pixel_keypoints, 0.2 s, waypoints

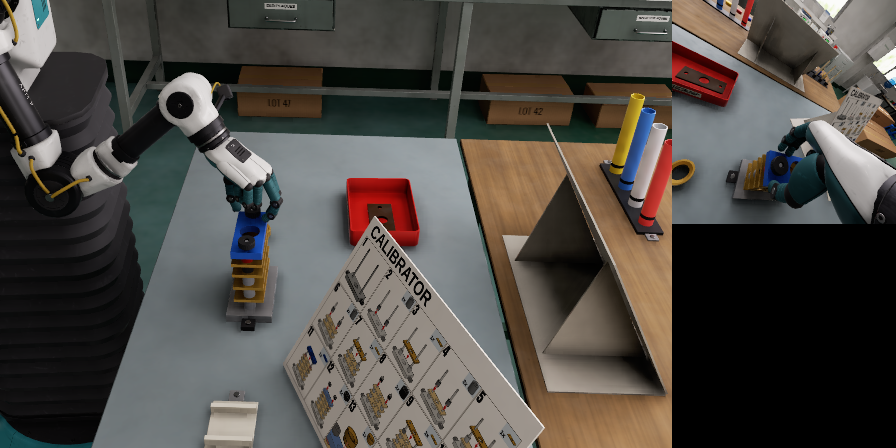R -147 -27 1262, -3 81 58, 94 22 -27, 44, tips 15 17 124, 24 76 125, 6 77 126, -10 41 64, -22 40 58. Base. Camera 1683, 3 -81 -58

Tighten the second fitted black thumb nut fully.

R413387500401470500431480501t500500500i500500500m500500500r500500502l500500500
